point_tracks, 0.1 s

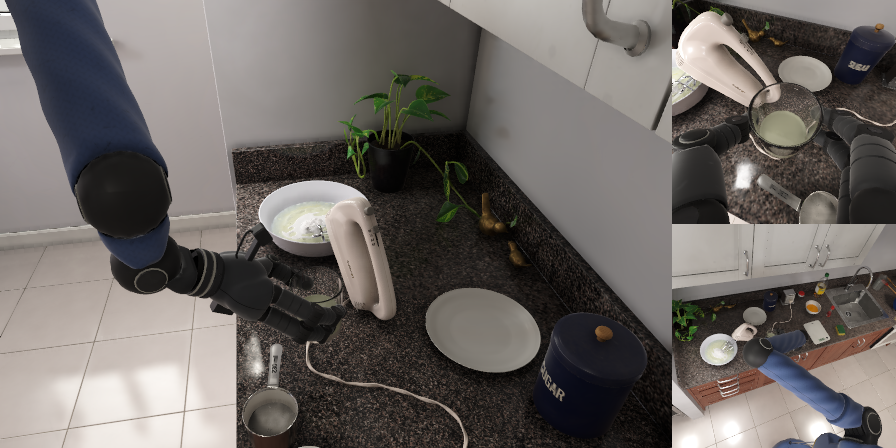R -32 114 736, 71 27 65, 47 50 -72, 68, tips 0 -45 177, 15 45 178, -15 45 178. Camera 677, -1 -81 -58
0: (247.9, 283.3, 0.658)
1: (301.4, 281.3, 0.767)
2: (327.0, 317.1, 0.704)
3: (0.000, -0.045, 0.177)
4: (0.015, 0.045, 0.178)
5: (-0.015, 0.045, 0.178)

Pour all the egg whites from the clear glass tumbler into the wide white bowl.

0: (236.8, 257.8, 0.685)
1: (288.6, 260.3, 0.794)
2: (310.8, 285.9, 0.743)
3: (0.000, -0.016, 0.169)
4: (0.015, 0.022, 0.173)
5: (-0.015, 0.022, 0.173)
